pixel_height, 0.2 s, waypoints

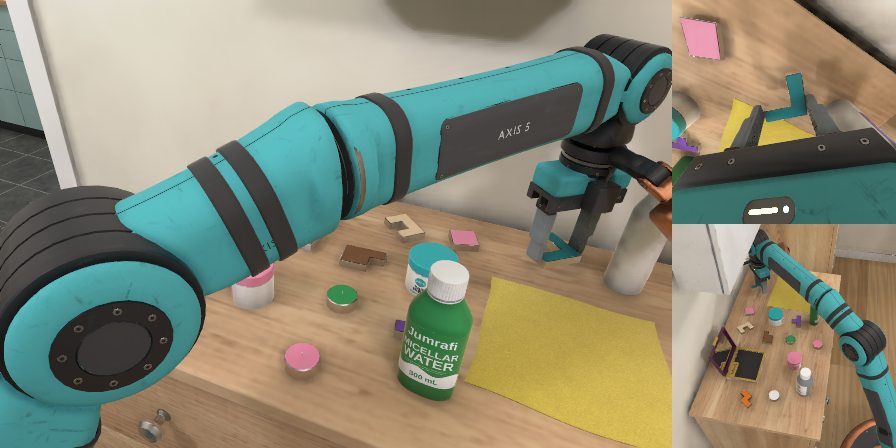R 315 357 528, 0 100 0, 95 0 31, 59. Camera 404, 3 54 84, 100 -5 0

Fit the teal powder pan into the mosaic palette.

R549238059500485498494
